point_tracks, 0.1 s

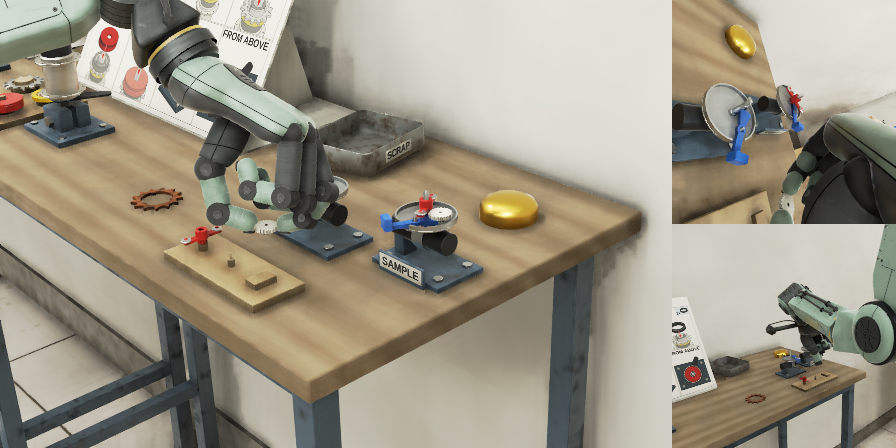R -63 11 981, 0 100 8, 97 2 -23, 7, tips 22 37 129, 24 73 130, 8 53 88, -13 49 79. Camera 484, -5 -90 -43
0: (265.6, 102.0, 0.970)
1: (251.9, 234.7, 0.984)
2: (280.5, 235.4, 0.977)
3: (0.022, 0.037, 0.129)
4: (0.024, 0.073, 0.130)
5: (0.008, 0.053, 0.088)
6: (-0.013, 0.049, 0.079)

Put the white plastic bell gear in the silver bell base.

0: (268.5, 89.8, 0.974)
1: (262.4, 222.9, 0.985)
2: (291.0, 221.5, 0.983)
4: (0.024, 0.072, 0.130)
6: (-0.013, 0.049, 0.078)
